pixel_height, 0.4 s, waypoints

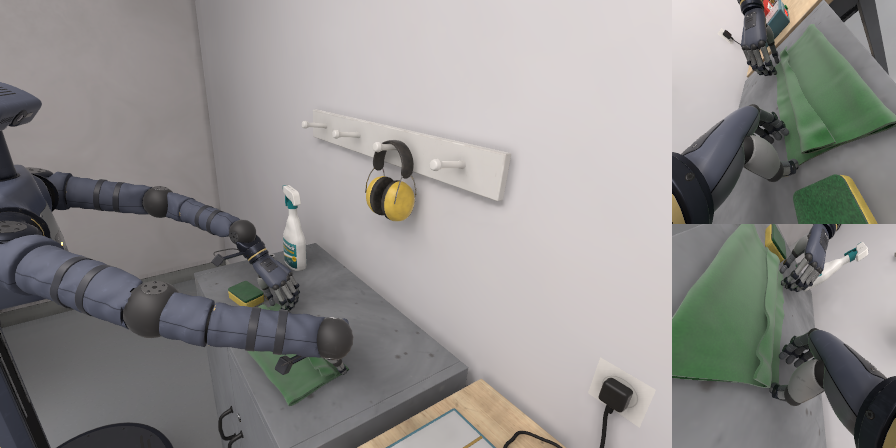R 6 625 684, 30 93 23, -33 -12 94, 40, tips 15 19 124, 21 74 125, 4 74 125, -12 75 122, -27 77 109. L -157 625 892, 16 99 5, -73 9 68, 40, tips 15 -19 124, 21 -74 125, 4 -74 126, -12 -75 122, -28 -77 109. Camera 645, 0 39 92, 100 0 0

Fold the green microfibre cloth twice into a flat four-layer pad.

R337360016500500500501t500500500i500501500m500501501r500500500l500500500 L277305015500500500499t500500500i501500500m500500500r500500500l500500500
